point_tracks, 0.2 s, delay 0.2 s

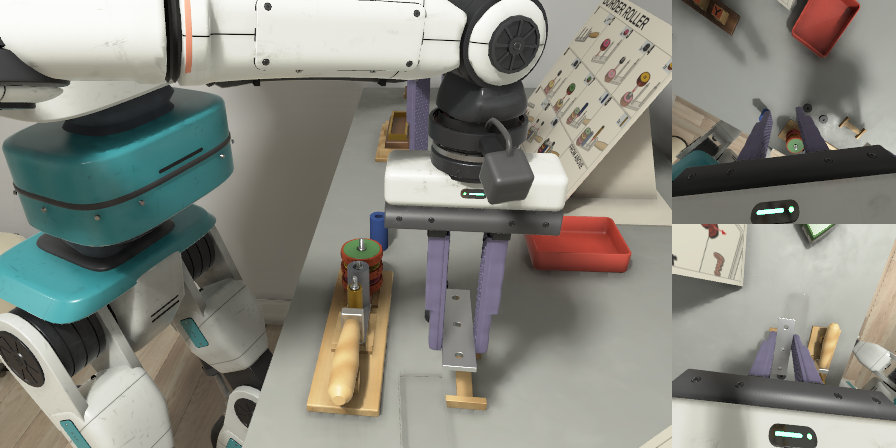R 108 97 517, 4 86 51, -99 -4 14, 27. L 122 -91 737, 4 86 50, 56 40 -73, 42. Base. Camera 1272, -4 -87 -50
0: (468.0, 214.3, 0.457)
1: (484.5, 333.8, 0.514)
2: (430.4, 330.1, 0.521)
10: (435.7, 55.5, 0.677)
11: (448.9, 159.0, 0.715)
12: (415.4, 143.9, 0.760)
base: (0.000, 0.000, 0.000)

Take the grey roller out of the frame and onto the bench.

0: (491.3, 230.7, 0.438)
1: (504.7, 353.2, 0.494)
2: (453.0, 349.8, 0.501)
10: (382.9, 101.6, 0.623)
11: (408.8, 205.2, 0.671)
12: (358.5, 197.2, 0.694)
